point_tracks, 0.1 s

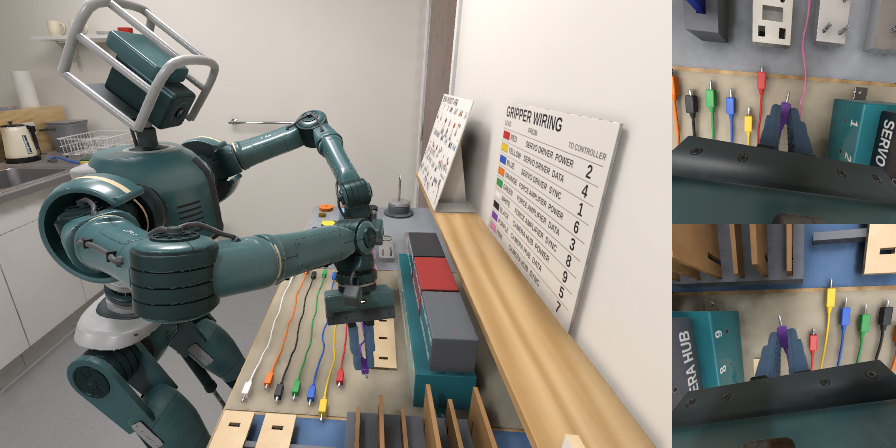R 46 230 643, 9 99 6, -99 9 -9, 11. L 71 93 996, 13 77 62, 97 4 -25, 11. Base. Camera 506, -1 -93 -36
0: (356.5, 289.2, 0.635)
1: (371.4, 358.1, 0.644)
2: (353.4, 360.4, 0.641)
10: (358.1, 222.9, 0.922)
11: (368.0, 258.8, 0.993)
12: (356.4, 258.1, 1.000)
base: (0.000, 0.000, 0.000)

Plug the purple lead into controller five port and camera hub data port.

0: (352.4, 280.5, 0.630)
1: (368.7, 348.0, 0.644)
2: (357.5, 350.9, 0.639)
10: (354.9, 218.0, 0.912)
11: (365.9, 255.9, 0.977)
12: (358.5, 255.1, 0.985)
